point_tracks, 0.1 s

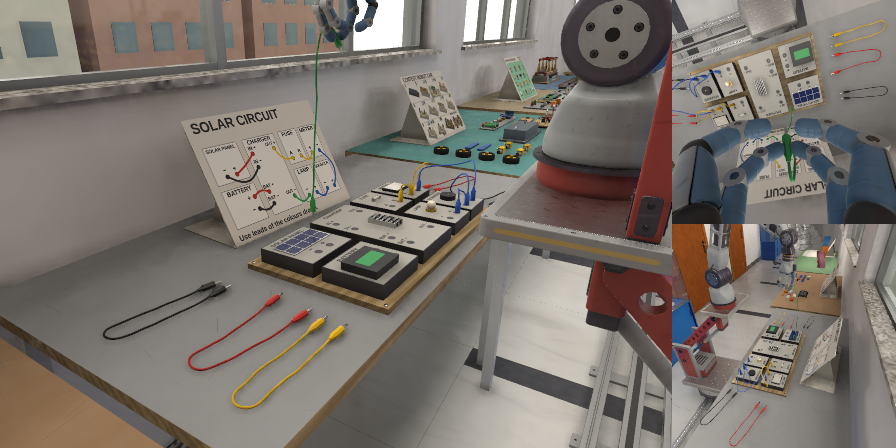R 16 -355 905, 3 94 35, -75 25 -61, 22, tips 18 -20 130, 18 18 128, -18 15 146, -18 -7 144. Base. Camera 451, -1 -93 -37
0: (341.8, -40.4, 0.863)
1: (351.7, 32.1, 0.918)
2: (335.0, 32.4, 0.892)
3: (0.018, -0.020, 0.130)
4: (0.018, 0.018, 0.128)
5: (-0.018, 0.015, 0.146)
6: (-0.018, -0.007, 0.144)
base: (0.000, 0.000, 0.000)

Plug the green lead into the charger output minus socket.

0: (341.8, -40.4, 0.863)
1: (351.7, 32.1, 0.918)
2: (334.9, 32.3, 0.892)
4: (0.018, 0.017, 0.128)
5: (-0.018, 0.002, 0.141)
6: (-0.018, 0.004, 0.139)
